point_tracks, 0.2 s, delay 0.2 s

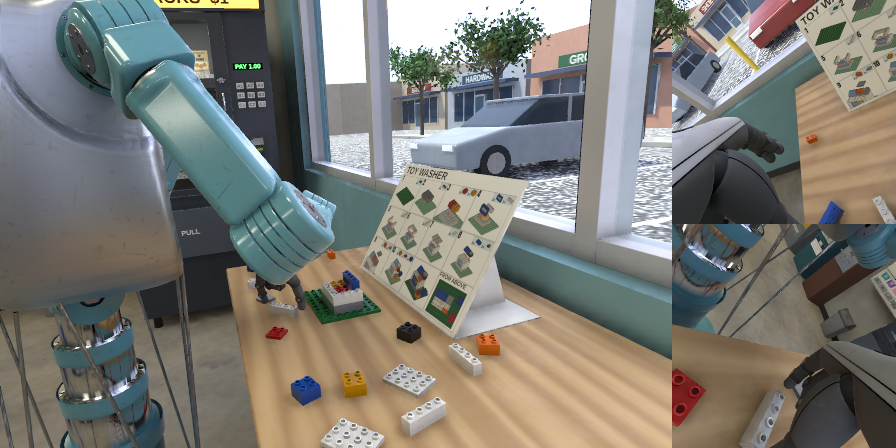R -113 160 873, 15 92 37, -88 -5 48, 54, tips 15 0 124, 15 93 125, 6 44 74. L -225 -89 1031, 7 97 24, -74 21 -65, 96, tips 15 12 123, 21 -106 124, 4 -106 125. Base. Camera 385, -7 -97 -24
0: (269.4, 248.3, 0.829)
1: (295.7, 302.4, 0.855)
2: (267.0, 297.4, 0.891)
3: (0.015, 0.000, 0.124)
4: (0.015, 0.093, 0.125)
5: (0.006, 0.044, 0.074)
10: (237.8, 137.3, 1.003)
11: (222.4, 190.6, 0.994)
12: (263.7, 183.4, 1.069)
13: (0.015, 0.012, 0.123)
14: (0.021, -0.106, 0.124)
15: (0.004, -0.106, 0.125)
base: (0.000, 0.000, 0.000)

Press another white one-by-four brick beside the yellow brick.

0: (269.4, 252.4, 0.831)
1: (294.7, 306.0, 0.859)
2: (267.9, 301.2, 0.892)
3: (0.015, 0.006, 0.124)
4: (0.015, 0.087, 0.125)
5: (0.006, 0.043, 0.074)
10: (237.8, 137.2, 1.003)
11: (222.4, 190.5, 0.994)
12: (263.6, 183.3, 1.069)
